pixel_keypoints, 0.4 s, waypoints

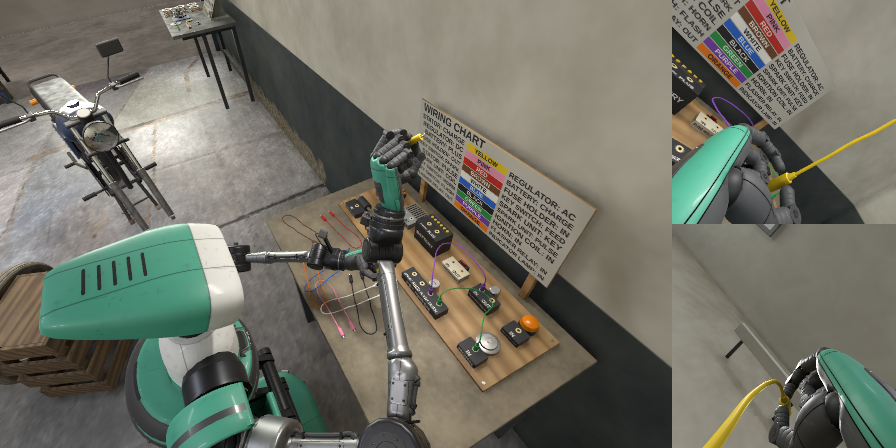R 145 -159 630, 68 -74 -5, -68 -60 -41, 2, tips 18 34 106, 18 57 108, 7 45 63, -10 43 56, -22 42 51. L 142 132 922, 59 50 -63, -80 48 -37, 8, tips 18 -30 107, 18 -62 108, 6 -45 64, -10 -42 57, -22 -41 52. Base. Camera 984, -8 -69 -72

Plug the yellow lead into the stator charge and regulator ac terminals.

R534441500581373498576364502t502518489i504482488m500499501r500500500l500500500 L524536500547578498557567502t500504499i499494500m500501509r500502506l501502506 B500500500
